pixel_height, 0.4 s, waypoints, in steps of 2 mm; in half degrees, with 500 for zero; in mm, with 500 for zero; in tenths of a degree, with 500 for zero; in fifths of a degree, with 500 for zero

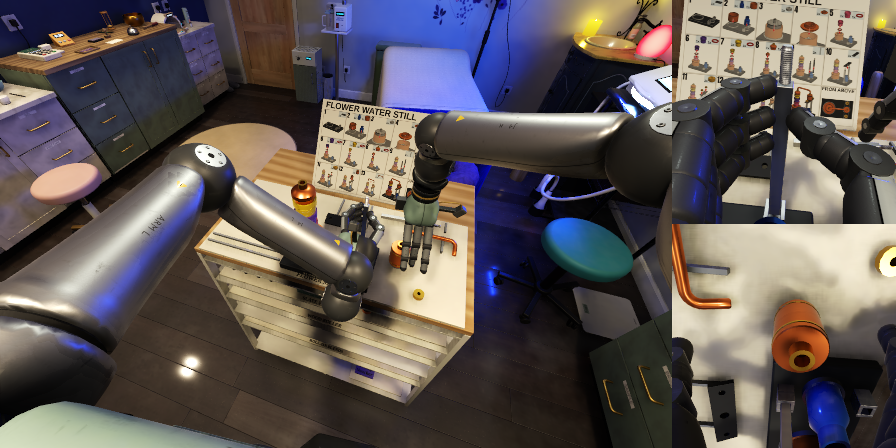R 195 558 469, 0 100 0, -16 0 -99, 126, tips 0 -76 145, 23 102 129, 0 74 147, -23 102 129. L 71 491 483, 26 0 97, 97 0 -26, 6, tips 0 11 145, 23 -13 147, 0 -13 146, -23 -13 146. Base. Head 11 47. Camera 1528, 0 73 68, 100 0 0

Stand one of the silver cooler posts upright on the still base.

Rt500501500i500500501m500500500r500500501 L363218514500500500494t500478489i500513495m500514494r500515494 B500500500
